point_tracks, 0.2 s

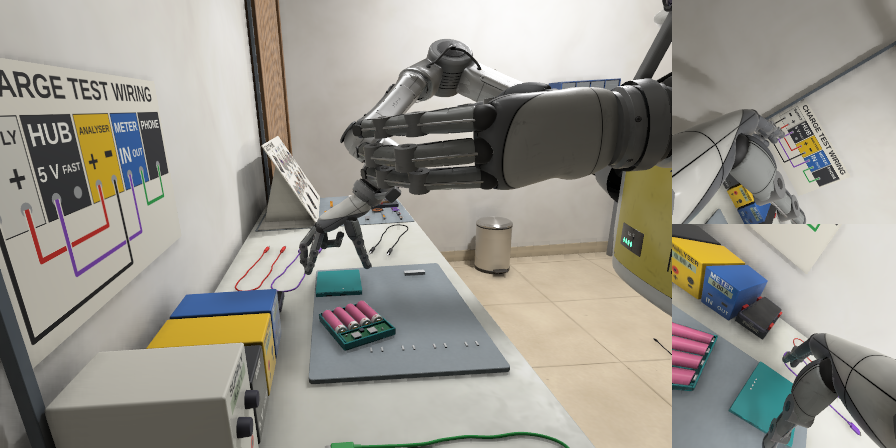R 3 85 806, 3 96 28, -100 3 0, 104, tips 9 -10 133, 26 111 135, 7 112 135, -11 43 71. L 73 -92 355, -66 -20 73, 74 -38 56, 104, tips 9 10 133, 25 -112 135, 6 -113 135, -11 -113 131. Base. Camera 364, -6 -96 -28
0: (334.7, 207.7, 0.772)
1: (366.6, 263.4, 0.806)
2: (306.4, 265.4, 0.806)
3: (0.009, -0.010, 0.133)
4: (0.026, 0.111, 0.135)
5: (0.007, 0.112, 0.135)
6: (-0.011, 0.043, 0.071)
10: (557.9, 123.6, 0.268)
11: (454.4, 107.3, 0.390)
12: (368.9, 139.1, 0.320)
13: (0.009, 0.010, 0.133)
14: (0.025, -0.112, 0.135)
15: (0.006, -0.113, 0.135)
16: (-0.011, -0.113, 0.131)
base: (0.000, 0.000, 0.000)

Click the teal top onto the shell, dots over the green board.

0: (335.3, 215.7, 0.778)
1: (367.0, 270.7, 0.811)
2: (307.2, 272.6, 0.812)
4: (0.025, 0.112, 0.135)
6: (-0.011, 0.044, 0.071)
10: (557.9, 123.7, 0.268)
11: (454.4, 107.4, 0.390)
12: (368.9, 139.0, 0.320)
